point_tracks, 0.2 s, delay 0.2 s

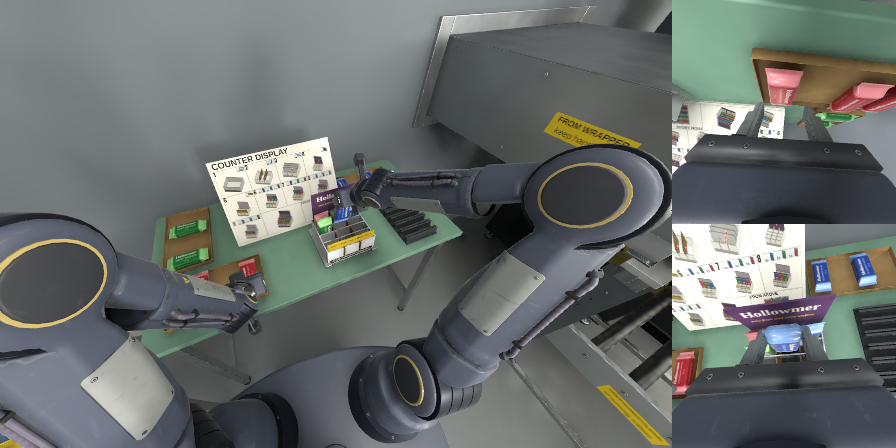R 25 -77 700, -32 0 95, 92 -25 31, 49. L -265 164 656, -29 -2 96, -91 31 -27, 56. Base. Camera 1534, 0 -66 -75
0: (359.5, 193.7, 0.587)
1: (332.9, 200.7, 0.689)
2: (353.0, 195.9, 0.711)
10: (239.9, 291.9, 0.541)
11: (231.0, 284.2, 0.645)
12: (257.5, 274.3, 0.666)
base: (0.000, 0.000, 0.000)

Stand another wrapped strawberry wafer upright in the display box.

0: (358.9, 202.2, 0.611)
1: (334.6, 207.6, 0.715)
2: (351.2, 203.3, 0.733)
10: (239.9, 291.8, 0.541)
11: (231.0, 284.1, 0.645)
12: (257.5, 274.2, 0.666)
